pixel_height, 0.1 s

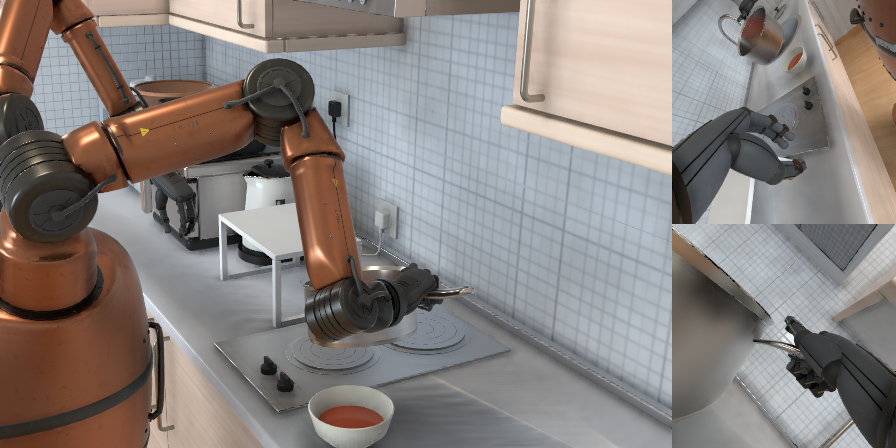R 140 525 1165, 43 75 51, 53 -66 54, 0, tips 50 82 66, 18 33 53, 4 34 50, -10 34 46. L -295 549 1570, 0 100 0, -86 0 51, 24, tips 13 -21 104, 20 -58 105, 5 -57 105, -8 -34 55. Camera 776, 0 32 95, 100 -1 0

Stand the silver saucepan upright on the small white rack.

R416297252511500506500t497502499i500504496m500503497r500502498 L174228227500500500499t500500500i500499500m500500500r500500499
